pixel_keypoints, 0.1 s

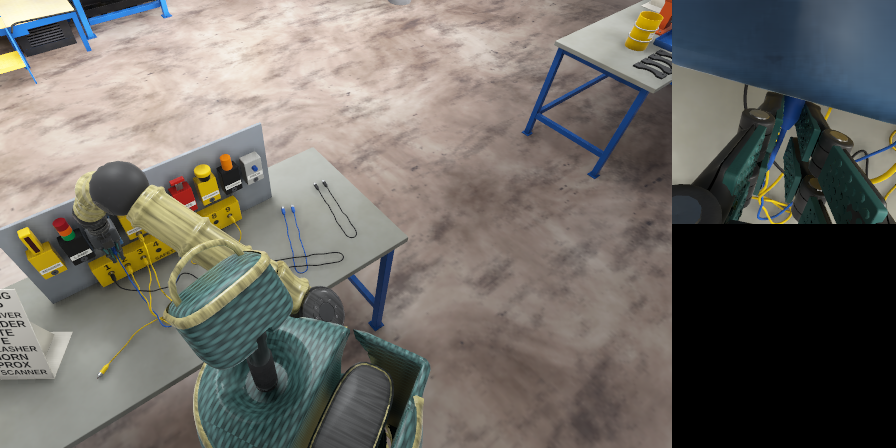R -753 100 1524, -5 60 80, 82 -44 37, 13. Base. Camera 1433, 1 -65 -76

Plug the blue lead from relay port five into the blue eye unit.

R267511499276542501283539498 B500500500
